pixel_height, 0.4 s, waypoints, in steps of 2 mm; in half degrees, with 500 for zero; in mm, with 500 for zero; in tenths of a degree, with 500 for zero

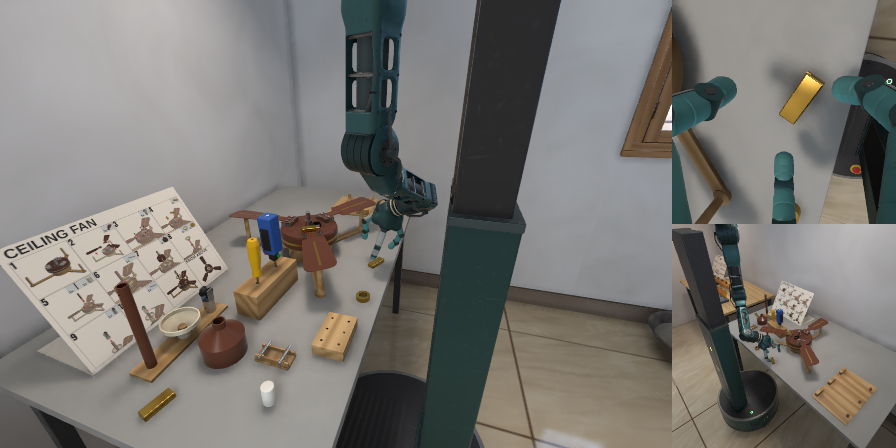R 114 460 849, -24 94 25, 66 34 -67, 82, tips 0 -49 153, 43 25 153, -43 25 152. Base. Camera 1249, -1 41 91, 100 3 0

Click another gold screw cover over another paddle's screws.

R375247390500500500501t500500500i500500500m500500500 B500500500
